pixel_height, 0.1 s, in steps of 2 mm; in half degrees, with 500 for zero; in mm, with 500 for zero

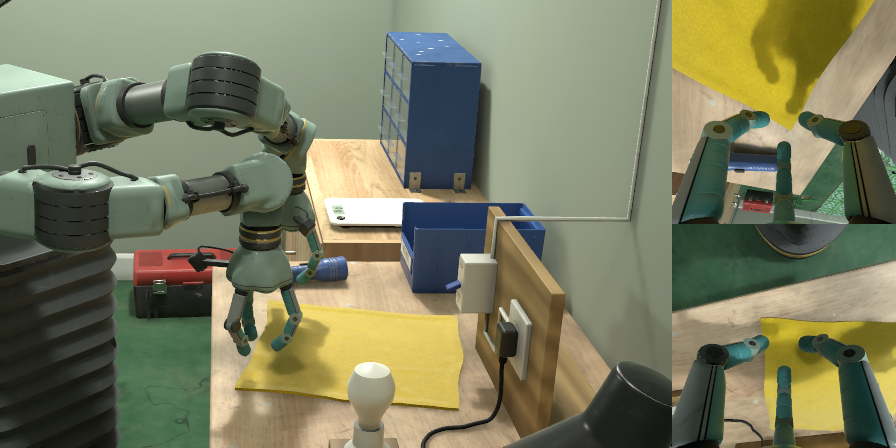R -85 687 1432, 0 100 0, 59 0 81, 39, tips 0 -28 147, 24 14 146, -24 14 146. L -56 687 1688, 0 100 0, -59 0 -81, 39, tips 0 28 147, 24 -14 147, -24 -14 147. Camera 1554, 1 33 94, 100 -4 0

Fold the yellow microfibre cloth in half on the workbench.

R257341432500500500501t500500500i500500500m500500500 L283275432500500500501t500500500i500500500m500500500
